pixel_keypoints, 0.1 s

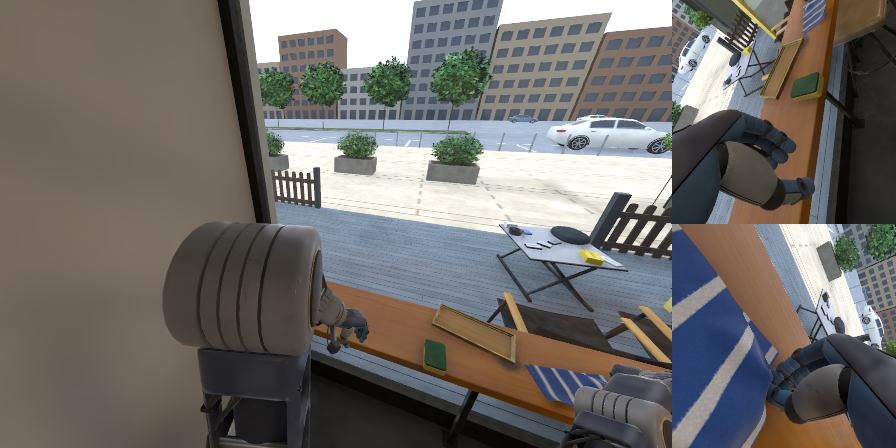R 841 489 661, 21 89 41, 32 -46 83, 0, tips 13 36 102, 18 48 104, 3 47 104, -10 46 102. L 48 313 603, 0 90 44, -89 20 -41, 28, tips 13 -19 105, 18 -60 105, 3 -59 105, -10 -60 102. Head 21 26. Camera 743, 0 -90 -44

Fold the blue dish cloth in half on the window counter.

R795708501785755495778739506t500503500i500496499m500499500r500499500 L518623500510677503523667497t500500500m500499500
